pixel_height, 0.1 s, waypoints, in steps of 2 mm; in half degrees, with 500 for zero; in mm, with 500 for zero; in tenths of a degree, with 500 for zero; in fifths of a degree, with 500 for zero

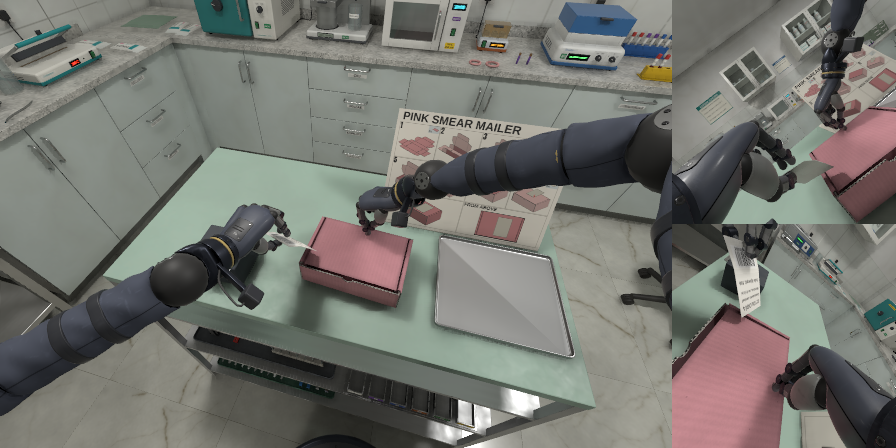R 82 558 471, -1 100 1, -85 -2 53, 0, tips 15 52 121, 24 46 124, 5 48 124, -10 43 57, -22 42 51. L -111 472 386, 28 82 50, -39 57 -72, 8, tips 15 -29 124, 24 -51 126, 7 -52 126, -10 -40 66, -22 -39 60. Base. Head 0 49. Camera 1515, 0 75 66, 100 0 0

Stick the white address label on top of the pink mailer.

R369230476499499500500t504521487i496488493m499488492r500500500l501499500 L280233521500500500496t500495499i499501499m499499498r500500499l500500500 B500500500 E500499
